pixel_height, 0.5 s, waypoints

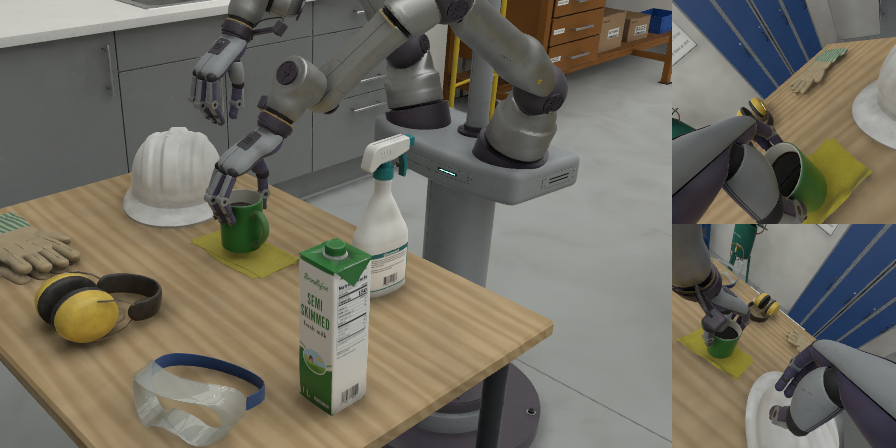R -210 499 1504, 6 100 3, -69 7 -72, 20, tips 16 33 137, 24 70 138, 5 70 138, -14 71 134. L -161 608 1304, 1 100 1, 81 -1 59, 70, tips 17 -9 137, 26 -95 138, 6 -96 138, -15 -89 134. Camera 699, 1 44 90, 100 -2 0

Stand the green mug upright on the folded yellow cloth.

R224114200500500500499t500500500i500500500m500500500r500500500 L240215075499500500486t502469495i498520498m500512498r500500500
